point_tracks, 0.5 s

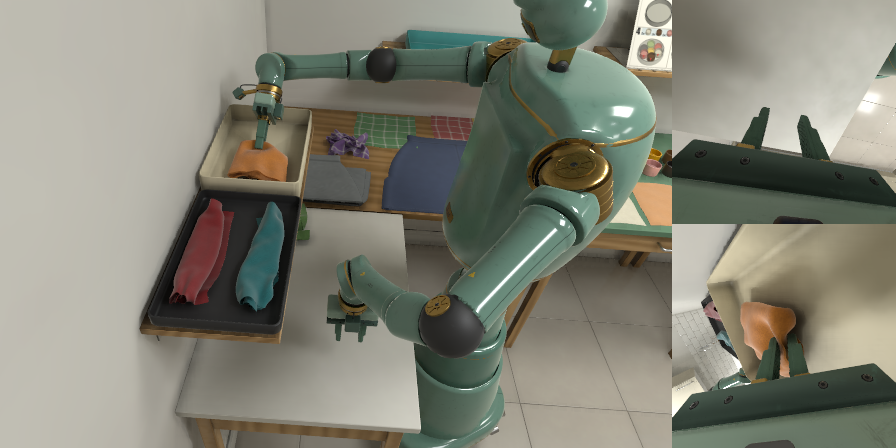R -198 -204 1199, -16 99 -6, -1 6 100, 12. L 32 259 1073, -5 73 68, 100 6 1, 41. Base. Camera 1028, 5 -73 -68
0: (266.5, 99.5, 1.206)
1: (257.9, 142.9, 1.183)
2: (259.8, 145.7, 1.215)
10: (352.5, 302.6, 0.991)
11: (361.6, 335.1, 1.073)
12: (335.6, 333.5, 1.072)
base: (0.000, 0.000, 0.000)

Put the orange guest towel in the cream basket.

0: (266.7, 96.4, 1.204)
1: (257.6, 139.1, 1.173)
2: (260.6, 143.5, 1.223)
10: (352.4, 302.7, 0.991)
11: (361.4, 335.2, 1.073)
12: (335.4, 333.6, 1.073)
